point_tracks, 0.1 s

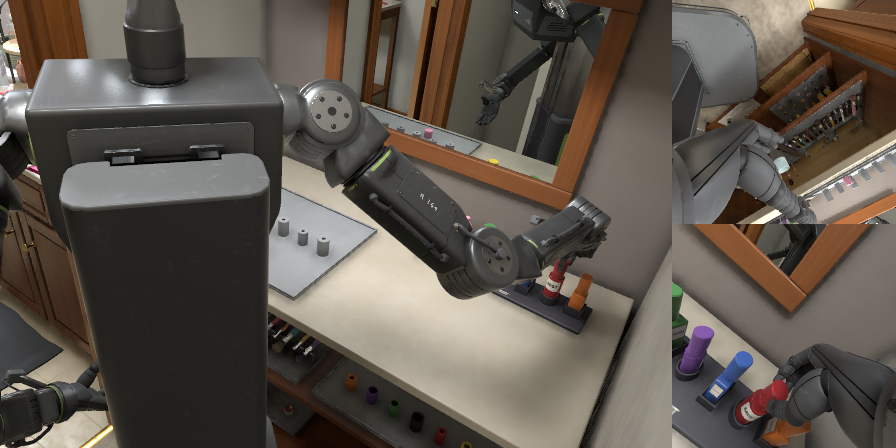R 480 80 1172, -5 78 63, 60 -48 64, 16, tips 13 23 104, 21 53 105, 4 50 104, -9 36 47, -19 35 42. L -390 254 1016, 54 -61 58, -15 -75 -65, 81, tips 13 10 103, 18 -89 104, 3 -90 105, -11 -90 102, -24 -88 86. Base. Camera 1621, 8 -83 -56
0: (582.3, 216.3, 1.097)
1: (560.7, 265.7, 1.160)
2: (566.5, 256.8, 1.183)
3: (0.013, 0.023, 0.104)
4: (0.021, 0.053, 0.105)
5: (0.004, 0.050, 0.104)
6: (-0.009, 0.036, 0.047)
7: (-0.019, 0.035, 0.042)
10: (67.3, 415.7, 0.947)
11: (109.6, 345.6, 0.984)
12: (131.6, 377.9, 1.049)
13: (0.013, 0.010, 0.103)
14: (0.018, -0.089, 0.104)
15: (0.003, -0.090, 0.105)
16: (-0.011, -0.090, 0.102)
17: (-0.024, -0.088, 0.086)
base: (0.000, 0.000, 0.000)

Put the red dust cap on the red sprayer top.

0: (580.9, 220.2, 1.102)
1: (560.7, 267.3, 1.170)
2: (564.1, 262.1, 1.184)
3: (0.016, 0.042, 0.098)
4: (0.018, 0.039, 0.100)
5: (0.005, 0.044, 0.102)
7: (-0.018, 0.035, 0.043)
10: (67.5, 415.7, 0.947)
11: (109.9, 345.5, 0.984)
12: (131.8, 377.8, 1.049)
